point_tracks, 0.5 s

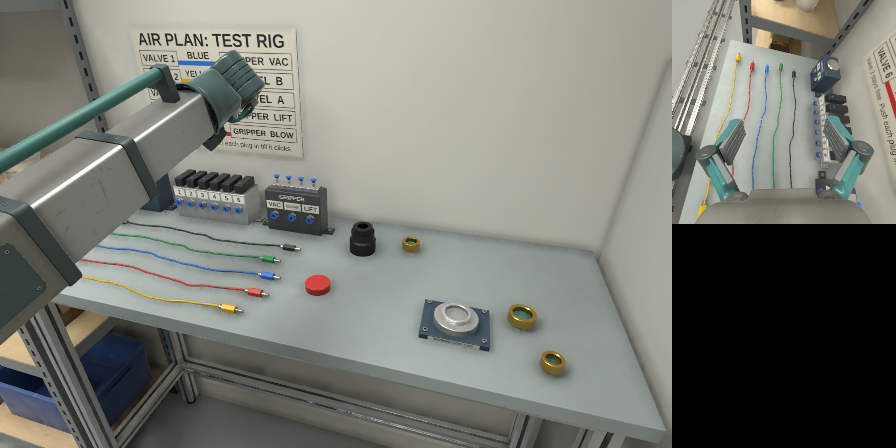R -312 -130 780, -68 39 61, 22 -69 69, 96. Camera 494, -2 -87 -49
0: (200.1, 119.3, 0.706)
1: (153.3, 172.9, 0.740)
2: (183.8, 137.2, 0.820)

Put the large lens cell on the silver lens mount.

0: (253.1, 130.3, 0.668)
1: (207.5, 187.3, 0.715)
2: (253.6, 162.0, 0.795)
